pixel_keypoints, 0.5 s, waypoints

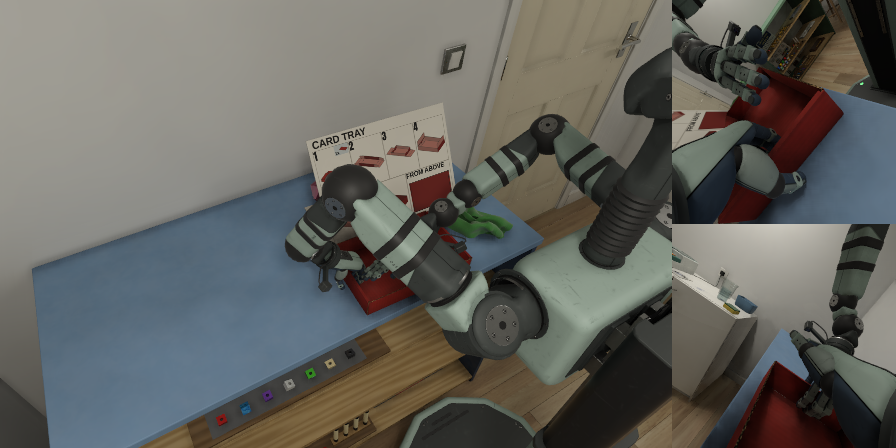R 143 138 1057, -22 93 30, -84 -2 -54, 24, tips 46 87 63, 22 121 81, 4 126 90, -14 117 87. L 34 147 1109, 0 71 71, -91 29 -29, 27, tips 13 -20 105, 18 -59 105, 3 -59 105, -10 -59 102. Base. Camera 911, 0 -71 -71

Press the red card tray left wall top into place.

R549549507546622490530623483t500500500i500499501m500503496r500504496 L514539500t500500499i500500500m500500500r500500500 B500500500
